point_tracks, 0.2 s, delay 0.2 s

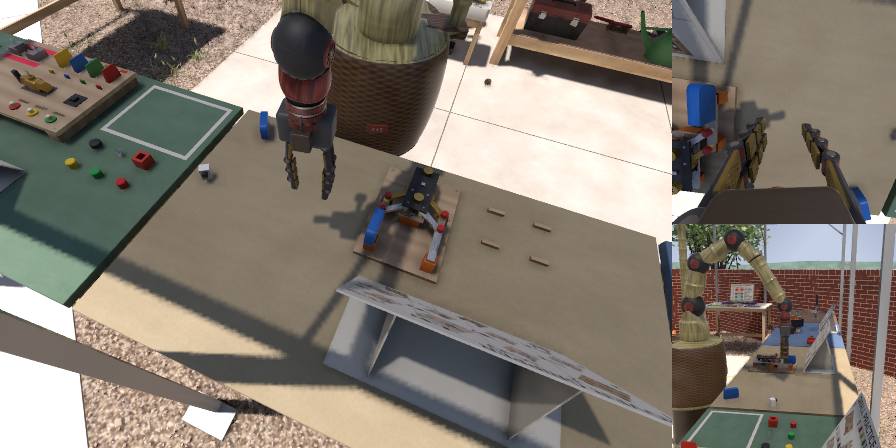R -52 -84 678, -3 56 83, -98 -18 9, 54. Base. Camera 1501, 4 -55 -83
0: (307.1, 136.1, 0.578)
1: (327.3, 184.7, 0.674)
2: (292.1, 178.5, 0.681)
base: (0.000, 0.000, 0.000)

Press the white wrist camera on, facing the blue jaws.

0: (248.5, 124.2, 0.614)
1: (275.7, 169.5, 0.714)
2: (241.2, 168.2, 0.713)
